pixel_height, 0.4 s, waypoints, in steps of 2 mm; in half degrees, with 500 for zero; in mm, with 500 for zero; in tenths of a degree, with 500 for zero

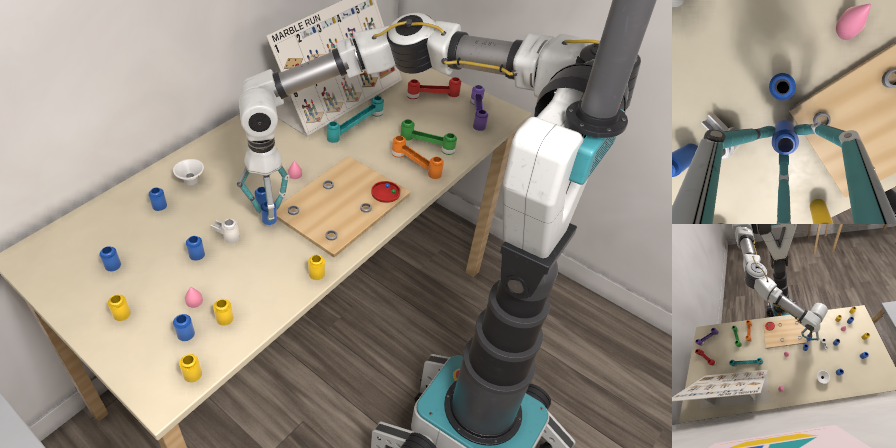R -166 1062 1090, -1 100 0, 97 1 -26, 30, tips 0 -20 198, 20 11 199, -19 10 199. Base. Camera 1873, 0 71 70, 100 0 0

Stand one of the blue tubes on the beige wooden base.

R319209428500500500485t500513496i480488493m519490492 B500500500
